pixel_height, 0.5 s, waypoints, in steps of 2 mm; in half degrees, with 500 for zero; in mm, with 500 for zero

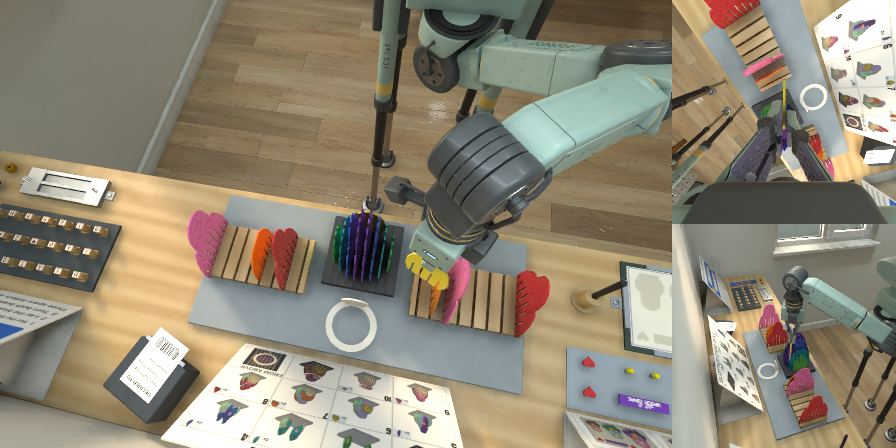R 105 535 164, 0 100 0, -62 0 -78, 3. Camera 1650, -5 92 38, 100 6 0

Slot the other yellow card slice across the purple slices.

R356251521500447501498
